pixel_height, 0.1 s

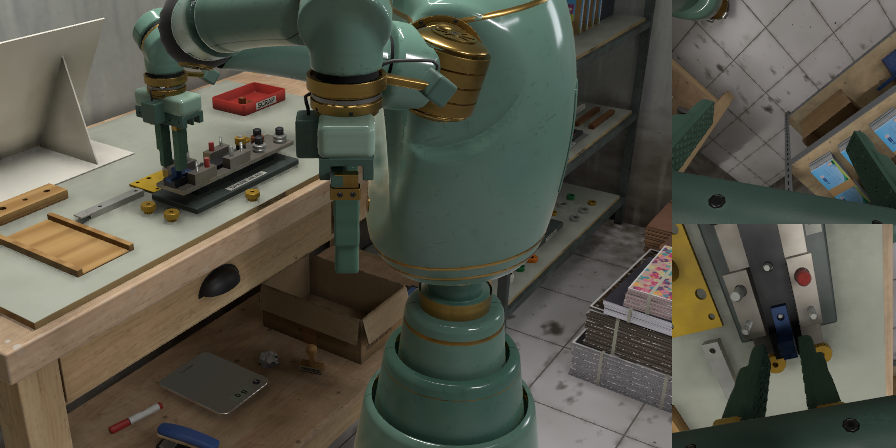R -279 542 1376, 0 100 0, 81 0 -59, 25. L 7 362 740, 0 100 0, -1 0 -100, 110. Base. Camera 638, 0 43 90, 100 1 0

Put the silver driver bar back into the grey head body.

R156146121500500500500 L346228276 B500500500
